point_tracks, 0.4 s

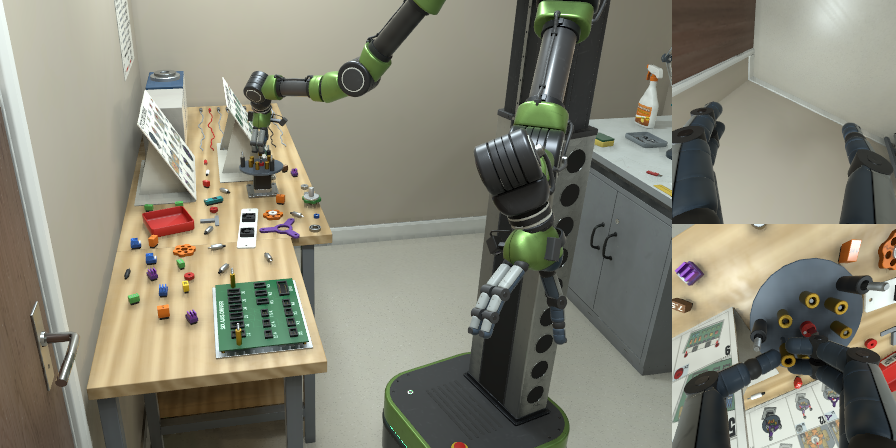R -249 -234 2169, -9 94 33, -15 32 -94, 4, tips 0 -11 129, 12 10 131, -12 10 130. L 259 148 918, -16 99 -3, 87 15 47, 126, tips 0 75 145, 12 -74 147, -12 -74 147. Base. Camera 1654, 1 -90 -43
0: (261.2, 115.7, 2.129)
1: (260.3, 151.1, 2.180)
2: (258.4, 152.7, 2.158)
3: (0.000, -0.011, 0.129)
4: (0.012, 0.010, 0.131)
5: (-0.012, 0.010, 0.130)
10: (533.8, 243.9, 0.922)
11: (558.5, 333.0, 0.952)
12: (480.7, 324.8, 0.884)
13: (0.000, 0.075, 0.145)
14: (0.012, -0.074, 0.147)
15: (-0.012, -0.074, 0.147)
base: (0.000, 0.000, 0.000)

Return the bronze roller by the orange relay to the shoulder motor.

0: (261.5, 116.3, 2.130)
1: (260.4, 151.8, 2.179)
2: (258.8, 153.2, 2.160)
3: (0.000, -0.008, 0.128)
4: (0.012, 0.009, 0.130)
5: (-0.012, 0.008, 0.129)
10: (533.8, 245.3, 0.923)
11: (558.5, 334.3, 0.953)
12: (480.8, 326.1, 0.885)
